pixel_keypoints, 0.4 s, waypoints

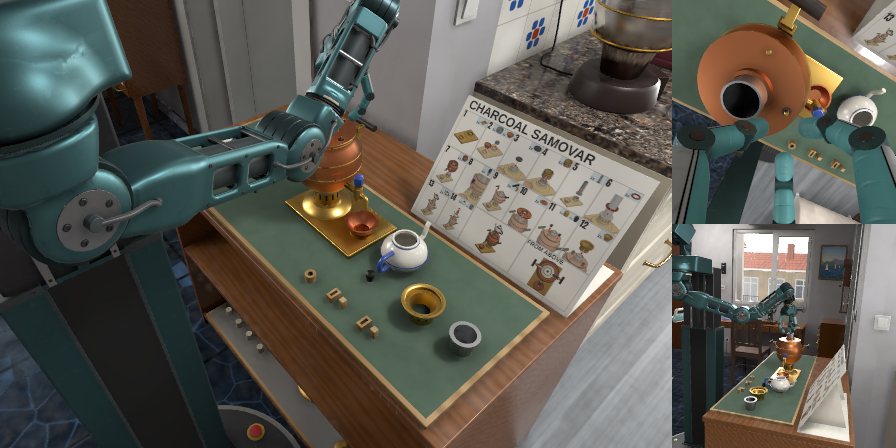R 8 -217 968, -4 71 70, 62 57 -54, 33, tips 0 -25 151, 21 12 151, -21 12 151. Base. Camera 778, 0 -74 -67

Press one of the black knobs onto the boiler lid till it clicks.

R515334488511404489515424485t500505500i494497499m506497499 B500500500
